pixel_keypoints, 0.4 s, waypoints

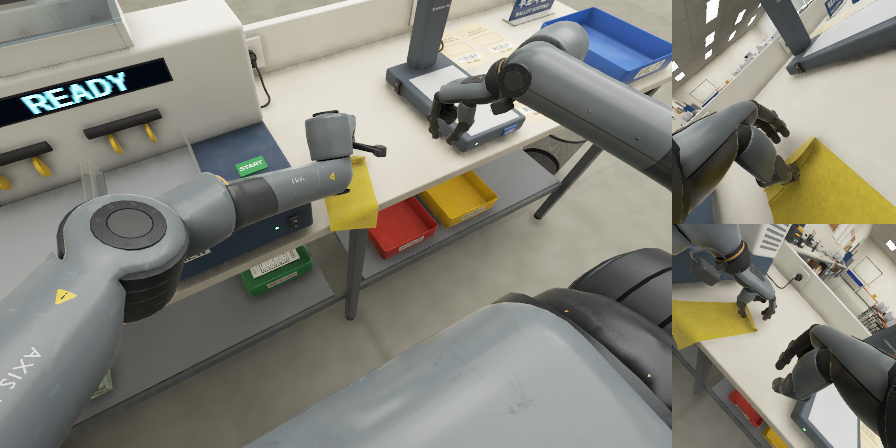R 216 -179 659, 0 57 82, -68 -60 41, 4, tips 17 32 124, 25 61 125, 6 44 75, -13 40 67. L 20 -167 762, 3 38 92, -9 92 -38, 45, tips 17 -16 123, 26 -78 125, 6 -78 124, -13 -40 66. Head -28 56. Camera 1362, 0 -56 -83

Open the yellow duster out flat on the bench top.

R626281500613371498601359502t500499500i500500500m500500500r500500499 L508336500507407500509372500t500500500i500500500r500500499 E501500
